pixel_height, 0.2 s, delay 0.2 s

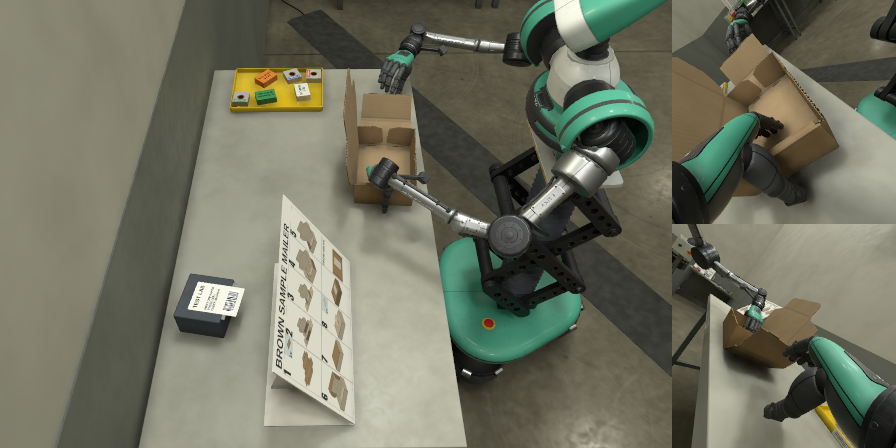R 183 1135 1472, -30 73 -61, -32 -68 -66, 82, tips 15 0 125, 21 98 126, 4 97 126, -13 98 122, -27 97 106. L 135 1193 1086, -1 100 3, -8 3 -100, 96, tips 16 8 123, 21 -106 124, 4 -106 125, -13 -107 122, -28 -105 102. Base. Camera 1208, 0 77 63, 100 0 0

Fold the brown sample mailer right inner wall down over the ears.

R392106067493482502503t500496499i500499499m500500500r500500500l500502499 L384195006496500499500t500500500i500500500m500496501r500500500l500499500 B500500500
